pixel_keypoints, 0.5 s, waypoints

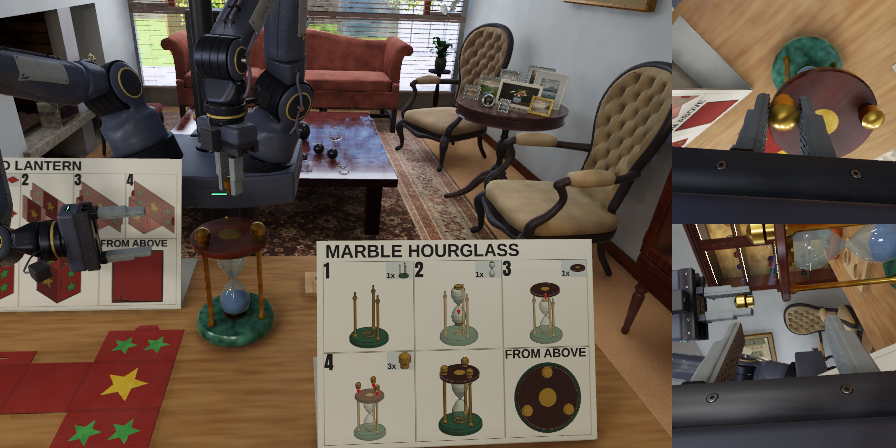R -344 14 856, 96 -9 26, -4 88 47, 70. L -193 -71 888, -4 89 46, 76 32 -56, 24. Base. Camera 615, 3 -89 -46

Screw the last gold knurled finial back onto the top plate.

R231521500 L384357482393456494384453473 B500500500
